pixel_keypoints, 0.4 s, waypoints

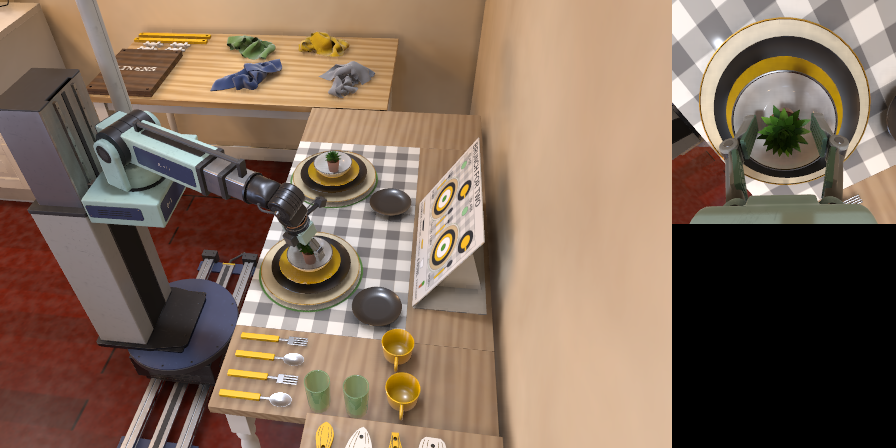R -73 72 1541, 21 56 80, 78 41 -48, 64. Camera 1181, -4 -73 -68

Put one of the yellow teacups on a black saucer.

R464483469459508476490535465
